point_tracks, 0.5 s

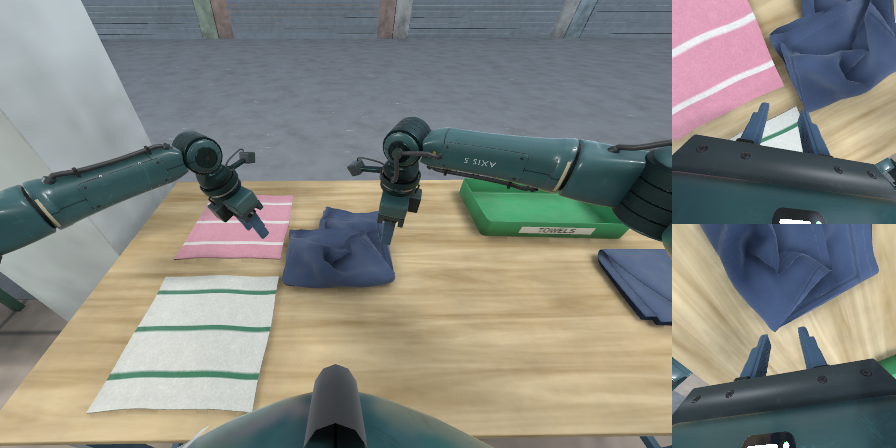R 111 14 572, 0 68 73, 27 -70 66, 40. L -181 9 603, 24 62 75, 78 34 -53, 42. Base. Head 0 42. Camera 1347, 0 -74 -67
0: (396.6, 185.4, 0.484)
1: (385.0, 239.8, 0.552)
2: (389.0, 219.7, 0.591)
10: (225.5, 189.3, 0.513)
11: (263.2, 232.0, 0.587)
12: (246.2, 222.4, 0.619)
base: (0.000, 0.000, 0.000)
head: (-0.001, 0.734)

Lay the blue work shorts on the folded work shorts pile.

0: (380.7, 188.4, 0.497)
1: (370.5, 240.8, 0.566)
2: (377.0, 221.4, 0.605)
10: (214.2, 189.5, 0.460)
11: (247.8, 242.9, 0.530)
12: (235.3, 224.3, 0.569)
